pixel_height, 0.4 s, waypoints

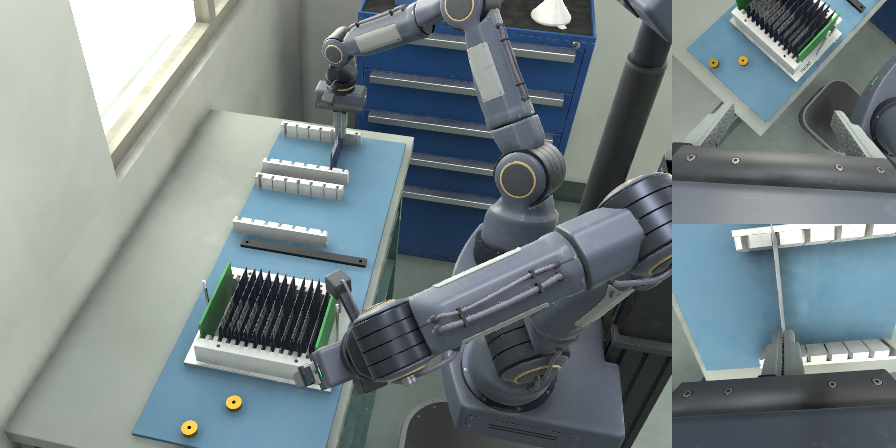R 15 980 1374, 0 100 0, -97 0 23, 0. L 11 786 569, -23 85 48, 90 0 43, 110. Base. Camera 1058, 0 68 73, 100 0 0

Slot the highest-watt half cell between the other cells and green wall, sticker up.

R338109148500500500499 L340362272 B500500500
